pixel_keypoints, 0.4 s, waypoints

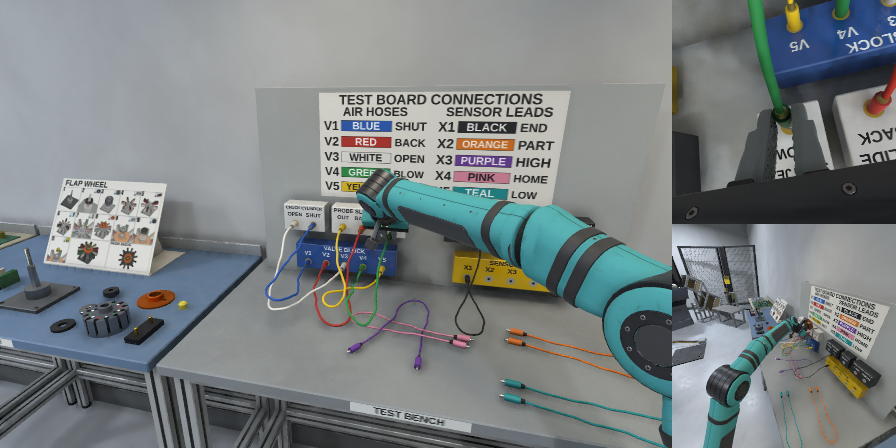R 142 26 1061, 21 41 89, -96 -8 26, 14. Base. Camera 563, -1 -95 -33

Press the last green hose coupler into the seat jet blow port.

R548484503557514504549513500 B500500500
